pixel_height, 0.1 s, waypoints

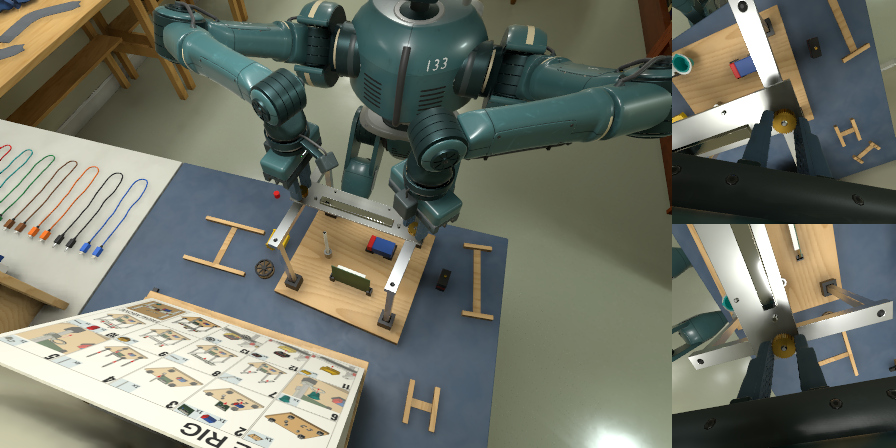R -100 544 409, 0 100 0, -48 0 -87, 24. L 105 545 317, 0 100 0, 53 0 -85, 24. Base. Camera 805, -5 86 51, 100 6 0

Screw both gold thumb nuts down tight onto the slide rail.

R300187261500561500476 L415226260501561499476 B500500500
